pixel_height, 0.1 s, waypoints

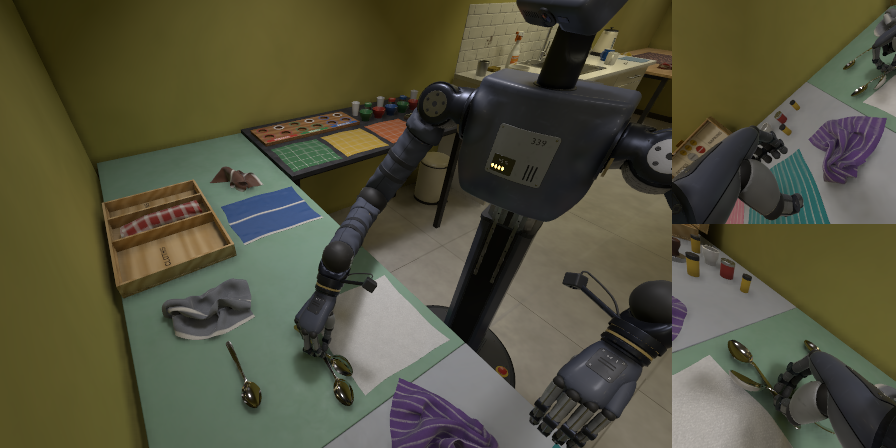R -20 707 433, 10 98 -17, -63 -7 -77, 1, tips 16 40 124, 23 57 125, 7 55 125, -10 42 58, -22 41 52. L 352 544 231, -12 99 -12, 84 16 52, 60, tips 15 -10 124, 21 -84 126, 4 -84 125, -12 -84 121, -27 -87 109. Base. Camera 732, 1 61 79, 100 -2 0

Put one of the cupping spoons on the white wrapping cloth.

R321347030500500500499t500505498i500497499m500497499r500500500l500501499 L551408188500501500501t500500500i500500500m500500500r500500500l500500500 B500500500
